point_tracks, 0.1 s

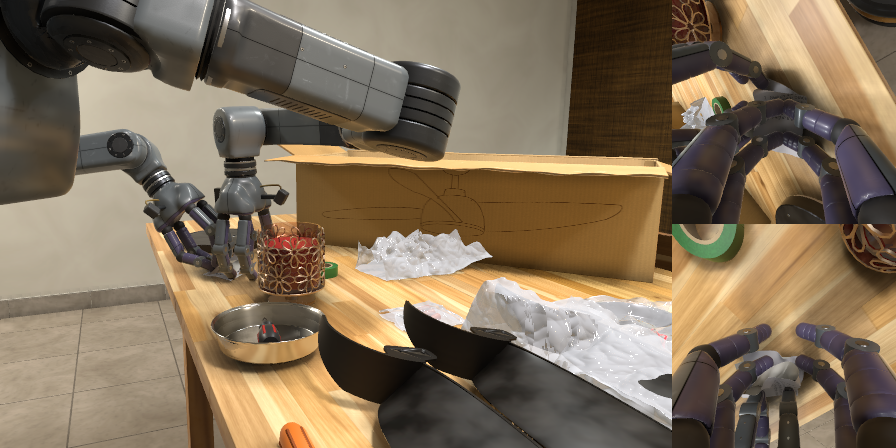R -169 84 1064, 4 98 20, -33 20 -92, 27, tips 22 -23 176, 22 23 176, -22 24 176, -22 -23 176. L -237 72 1103, 62 79 -4, -74 59 33, 0, tips 22 5 175, 22 -7 175, -22 -7 175, -22 6 175. Camera 296, 0 -98 -18
0: (242.3, 205.4, 1.039)
1: (252.6, 263.5, 1.086)
2: (240.9, 270.3, 1.042)
3: (0.022, -0.023, 0.176)
4: (0.022, 0.023, 0.176)
5: (-0.022, 0.024, 0.176)
6: (-0.022, -0.023, 0.176)
10: (179.9, 211.7, 1.108)
11: (212.9, 261.9, 1.106)
12: (219.6, 256.2, 1.100)
13: (0.022, 0.005, 0.175)
14: (0.022, -0.007, 0.175)
15: (-0.022, -0.007, 0.175)
16: (-0.022, 0.006, 0.175)

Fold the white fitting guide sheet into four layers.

0: (242.1, 206.8, 1.040)
1: (252.7, 264.7, 1.086)
2: (241.1, 271.7, 1.043)
5: (-0.022, 0.026, 0.177)
6: (-0.022, -0.024, 0.176)
10: (180.4, 214.1, 1.108)
11: (213.2, 264.4, 1.106)
12: (220.0, 258.6, 1.100)
13: (0.022, -0.014, 0.165)
14: (0.022, 0.022, 0.159)
15: (-0.022, 0.022, 0.159)
16: (-0.022, -0.023, 0.159)
